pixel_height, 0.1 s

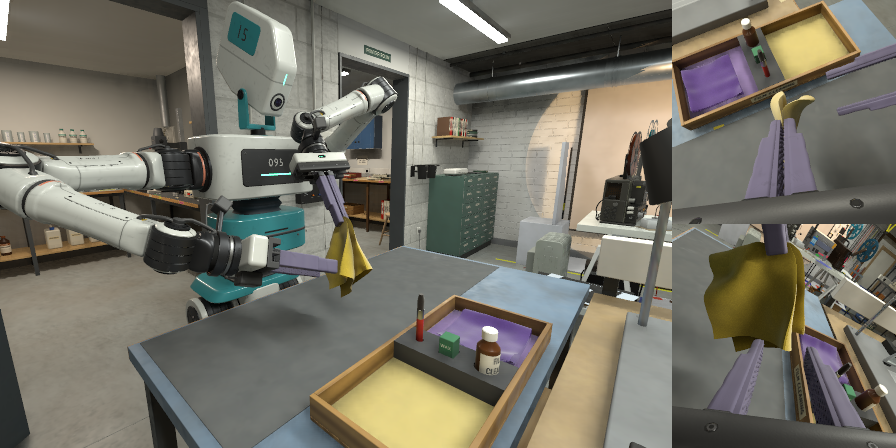R -28 204 576, 81 31 50, 59 -39 -71, 46. L 9 131 684, 33 78 -53, -86 2 -51, 3. Base. Camera 364, 0 20 98, 100 1 0

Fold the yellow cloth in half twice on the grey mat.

R322268159 L340218233500500500501 B500500500
